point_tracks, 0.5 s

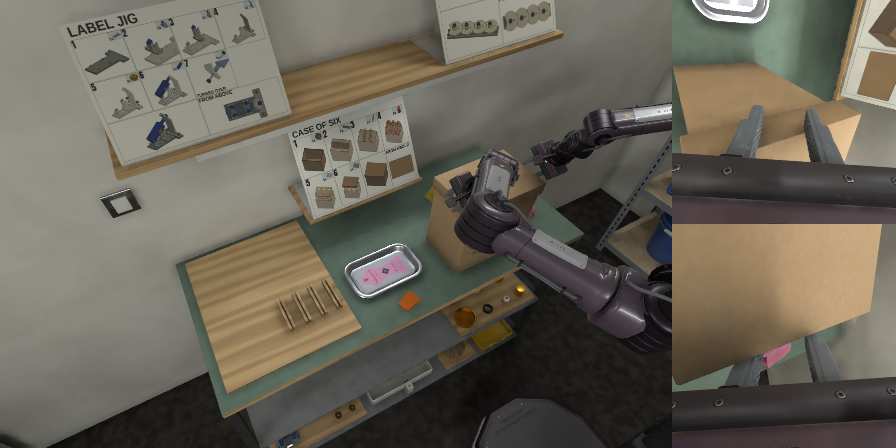R 618 -174 1357, -23 21 95, -40 -91 11, 40. L 351 -68 1271, -18 19 96, -40 -91 11, 40. Base. Camera 1214, -4 -66 -75
0: (553.9, 155.4, 1.244)
1: (531.0, 177.4, 1.354)
2: (522.7, 160.8, 1.361)
10: (470.8, 189.9, 1.156)
11: (447.1, 191.7, 1.275)
12: (455.6, 209.6, 1.268)
base: (0.000, 0.000, 0.000)

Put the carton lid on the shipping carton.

0: (551.6, 157.1, 1.244)
1: (527.9, 178.9, 1.354)
2: (519.7, 162.3, 1.360)
10: (473.2, 190.0, 1.159)
11: (450.3, 191.1, 1.279)
12: (458.7, 208.9, 1.273)
